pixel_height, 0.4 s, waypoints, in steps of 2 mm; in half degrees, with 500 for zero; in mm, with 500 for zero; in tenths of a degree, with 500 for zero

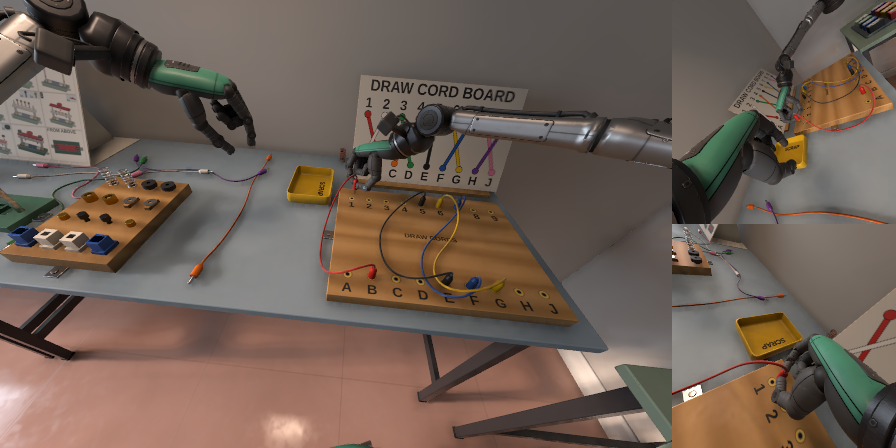R 64 307 458, -26 96 -14, -56 -3 83, 2, tips 20 33 107, 19 56 109, 7 45 63, -10 43 56, -22 42 51. L -162 178 385, 29 95 9, -91 30 -27, 12, tips 15 -28 124, 15 -66 126, 6 -43 74, -10 -40 66, -22 -39 60. Base. Camera 1162, 4 69 72, 100 -6 0

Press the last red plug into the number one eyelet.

R353187427501500500498t499508496i503487492m500500500r500500500l501499501 L238142492t500500500i500500500m500500499r500500500l500500499 B500500500
